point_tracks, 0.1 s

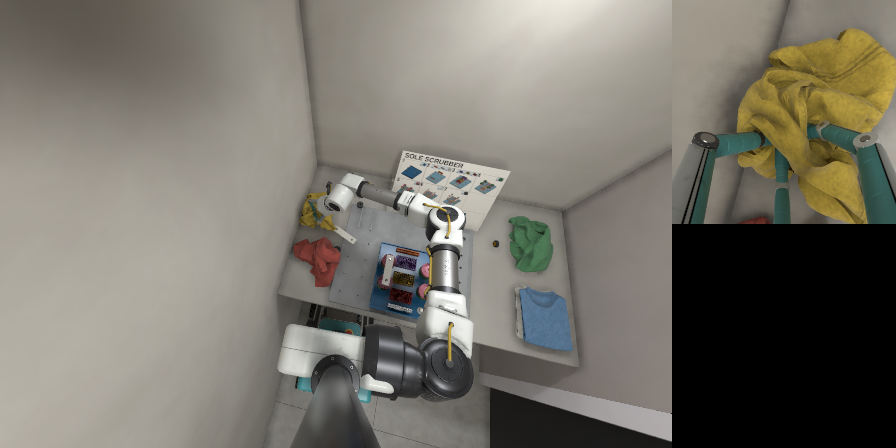R -93 -59 1208, -36 10 93, 78 57 25, 7, tips 0 -4 198, 11 9 199, -11 4 198. Base. Camera 1915, 0 -40 -92
0: (322.9, 205.8, 1.096)
1: (312.0, 208.2, 1.204)
2: (316.8, 211.7, 1.211)
3: (0.000, -0.004, 0.198)
4: (0.011, 0.009, 0.199)
5: (-0.011, 0.004, 0.198)
base: (0.000, 0.000, 0.000)

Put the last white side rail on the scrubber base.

0: (322.3, 205.3, 1.097)
1: (312.0, 208.1, 1.206)
2: (315.5, 210.7, 1.211)
3: (0.000, 0.006, 0.194)
4: (-0.005, -0.003, 0.192)
5: (0.007, -0.004, 0.190)
